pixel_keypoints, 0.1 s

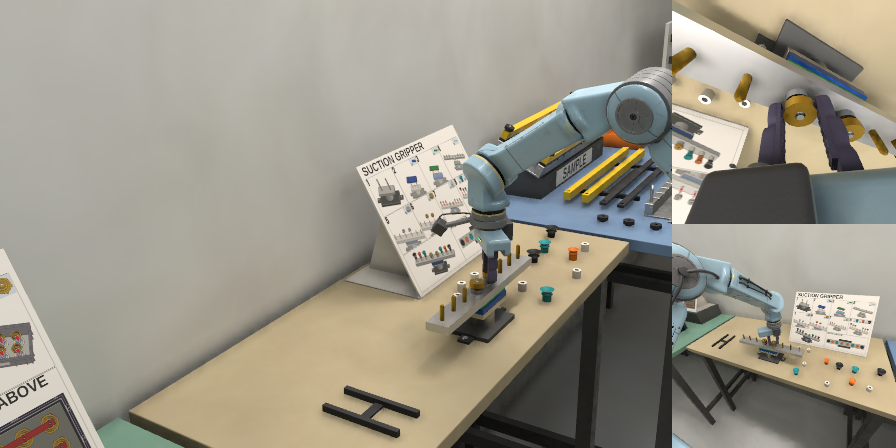R 290 85 1519, 5 94 34, 8 34 -94, 27. Base. Camera 715, -5 -94 -34

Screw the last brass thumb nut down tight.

R654475499654561491652567508 B500500500
